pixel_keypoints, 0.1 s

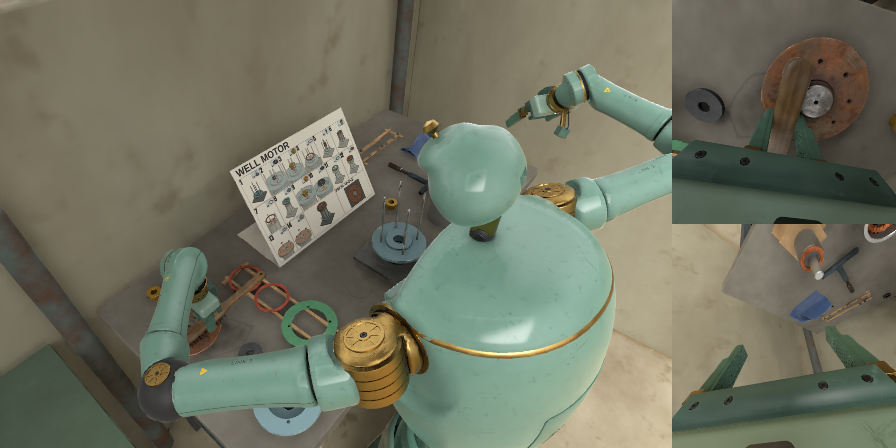R 534 -288 1210, -14 14 98, -97 18 -17, 110. L -312 236 1053, 1 71 71, -77 -45 46, 29. Base. Camera 952, -1 -71 -70

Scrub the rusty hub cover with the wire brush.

R718316499711338499669348499 L345620484356660480362667492 B500500500
